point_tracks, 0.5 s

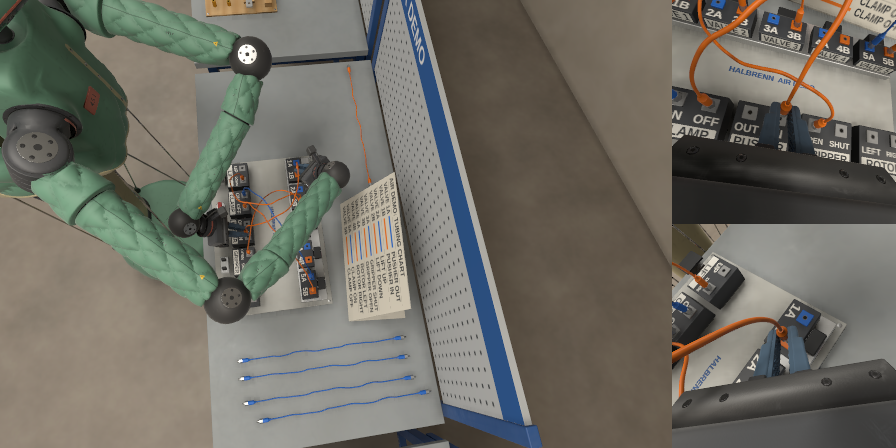R -126 -191 1471, -61 -19 77, 60 -75 28, 11. L -305 25 1385, 65 14 74, 15 94 -31, 11. Base. Camera 2295, 6 -32 -95
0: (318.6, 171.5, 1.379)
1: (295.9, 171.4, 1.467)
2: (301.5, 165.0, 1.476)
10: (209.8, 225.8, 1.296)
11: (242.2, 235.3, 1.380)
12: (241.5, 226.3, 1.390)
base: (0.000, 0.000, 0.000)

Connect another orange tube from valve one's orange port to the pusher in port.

0: (317.7, 174.0, 1.400)
1: (296.9, 173.5, 1.491)
2: (300.5, 169.4, 1.497)
10: (210.7, 229.5, 1.325)
11: (243.1, 236.5, 1.408)
12: (242.6, 230.7, 1.414)
